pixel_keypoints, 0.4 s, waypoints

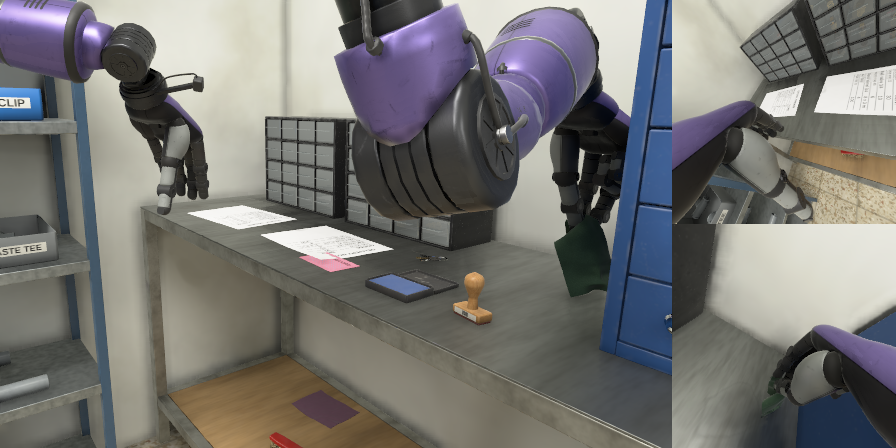R 452 -9 951, 0 97 22, 85 -12 51, 0, tips 28 75 215, 41 96 219, 11 95 218, -17 75 98, -38 73 89. L -349 -62 1175, -1 98 22, -11 21 -97, 168, tips 26 19 216, 37 -182 218, 7 -183 219, -22 -184 213, -49 -181 180. Camera 1207, 1 -98 -22

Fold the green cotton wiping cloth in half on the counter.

R754351494742450493748449493t501513495i498491497m500493497r500500500l501500500 L345379500330469500363449500
